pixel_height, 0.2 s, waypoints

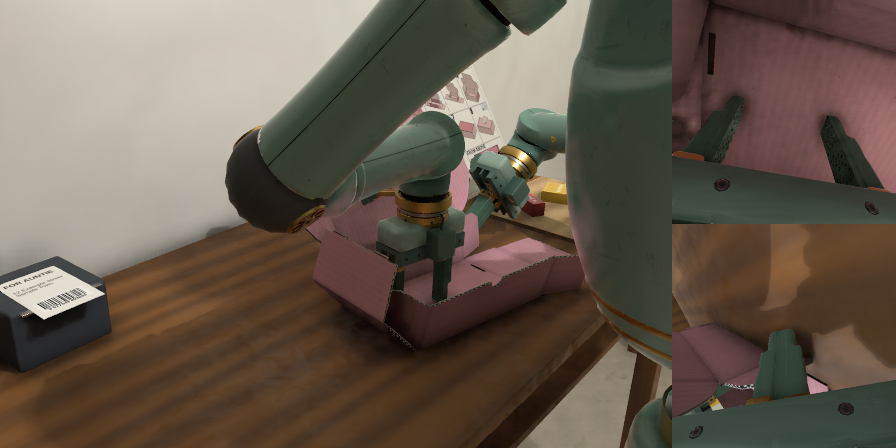R 206 441 1039, -62 63 -47, 50 78 39, 0. L 107 448 819, 0 100 0, 80 0 60, 69. Base. Camera 463, 0 38 92, 100 0 0

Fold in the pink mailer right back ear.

R471231022500500501501 L417308003500500501501 B500500500
